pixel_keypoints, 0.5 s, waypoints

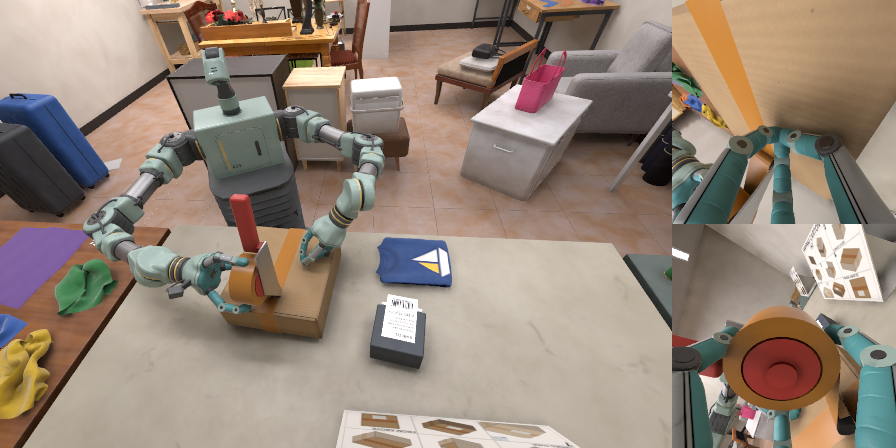R -186 120 651, 98 9 -18, 7 69 72, 100, tips 0 -60 147, 52 26 147, -50 25 147. L -79 97 822, -56 71 43, 77 25 59, 0, tips 0 2 144, 4 -6 147, -6 -6 147. Base. Camera 1561, -7 -70 -71

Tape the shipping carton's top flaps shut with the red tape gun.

R370560521412546535423590509t500534496i469476492m532479493 L493511508478558523462552495t500478484i467522468m532522469 B500500500
